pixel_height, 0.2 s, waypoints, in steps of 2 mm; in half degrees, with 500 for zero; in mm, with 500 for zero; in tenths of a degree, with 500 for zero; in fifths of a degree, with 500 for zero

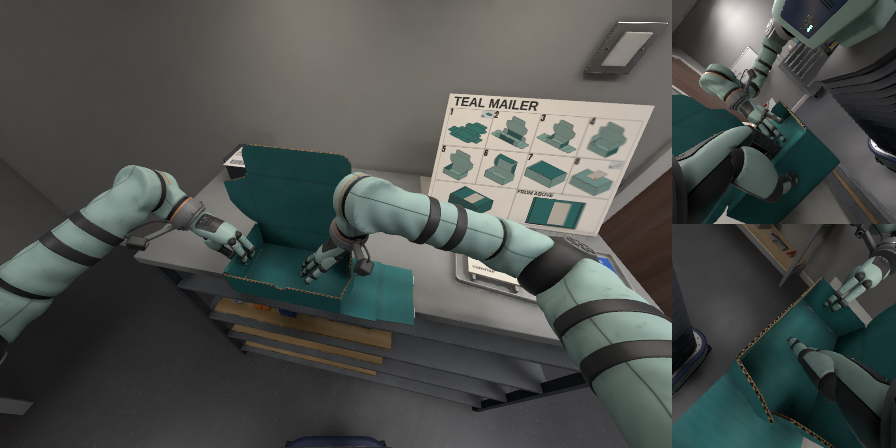R 11 406 245, 34 94 -9, -90 35 26, 25, tips 47 87 62, 23 121 81, 4 128 86. L -197 386 276, 23 97 -5, -95 24 19, 4, tips 12 -31 103, 19 -47 104, 4 -48 104. Base. Head 0 31. Camera 1270, 0 71 70, 100 0 0

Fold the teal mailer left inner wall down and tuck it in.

R342279428497499494485t499500501i501500499m501484514 L241259441502500511497t502476488i497520490m500508496 B499500500 E499500
